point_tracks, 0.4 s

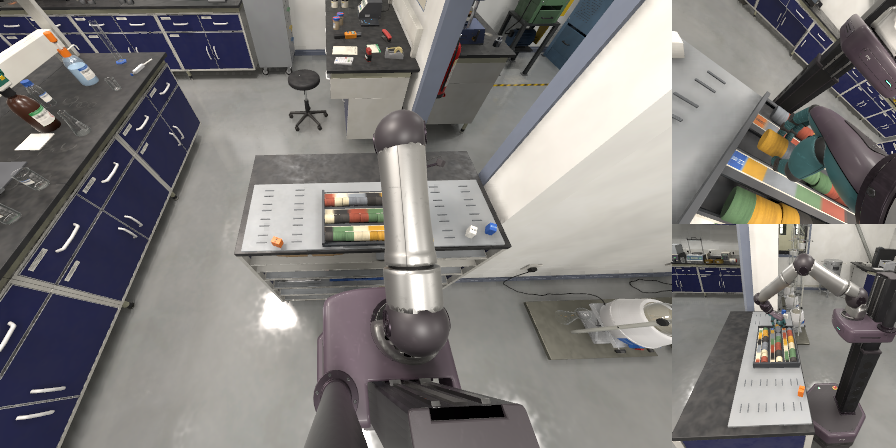R 276 -47 868, 0 51 86, 3 86 -51, 29, tips 15 25 124, 23 69 126, 7 69 125, -10 42 56, -22 42 51. Base. Camera 796, 0 -51 -86
0: (415.9, 191.1, 0.765)
1: (405.1, 205.5, 0.880)
2: (407.6, 216.1, 0.855)
3: (0.015, 0.025, 0.124)
4: (0.023, 0.069, 0.126)
5: (0.007, 0.069, 0.125)
6: (-0.010, 0.042, 0.056)
7: (-0.022, 0.042, 0.051)
base: (0.000, 0.000, 0.000)

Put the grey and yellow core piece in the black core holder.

0: (412.9, 195.8, 0.787)
1: (403.1, 210.7, 0.899)
2: (404.8, 218.1, 0.881)
3: (0.018, 0.053, 0.114)
4: (0.021, 0.053, 0.121)
5: (0.006, 0.055, 0.120)
6: (-0.010, 0.041, 0.057)
